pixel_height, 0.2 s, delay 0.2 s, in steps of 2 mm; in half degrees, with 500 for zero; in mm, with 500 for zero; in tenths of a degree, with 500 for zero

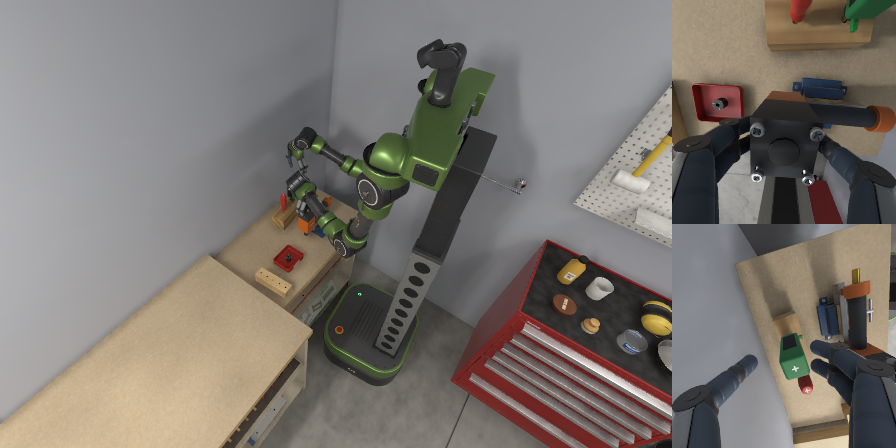R -101 1204 1377, 0 100 0, 71 0 -70, 57, tips 0 -38 145, 12 36 146, -12 37 147. L -36 1272 1173, -1 100 0, 58 1 81, 57, tips 0 37 145, 12 -37 147, -12 -36 146. Base. Camera 2218, 6 76 65, 100 -8 0

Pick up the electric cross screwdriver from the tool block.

R295168507500500500501t500500500i500500500m500501500 L306208473500500500509t500505500i500496500m500496500 B500500500
